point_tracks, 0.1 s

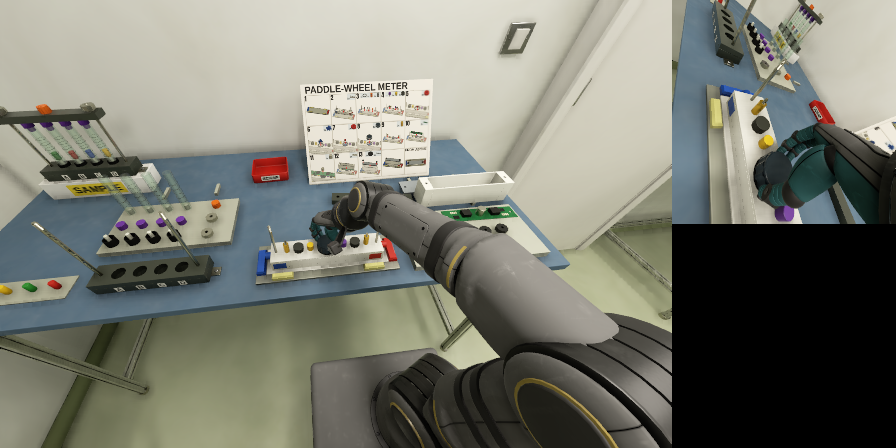R -23 43 593, 0 68 73, -69 -52 49, 41, tips 15 12 105, 20 65 105, 5 65 105. Base. Head -7 47. Camera 530, 0 -68 -73
0: (323.3, 203.8, 0.505)
1: (334.1, 248.4, 0.578)
2: (316.8, 234.0, 0.608)
3: (0.015, 0.012, 0.105)
4: (0.020, 0.065, 0.105)
5: (0.005, 0.065, 0.105)
base: (0.000, 0.000, 0.000)
head: (-0.119, 0.822)

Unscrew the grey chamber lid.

0: (323.5, 203.4, 0.506)
1: (333.5, 244.5, 0.586)
2: (316.8, 236.9, 0.601)
3: (0.014, 0.013, 0.105)
4: (0.020, 0.064, 0.105)
5: (0.005, 0.064, 0.105)
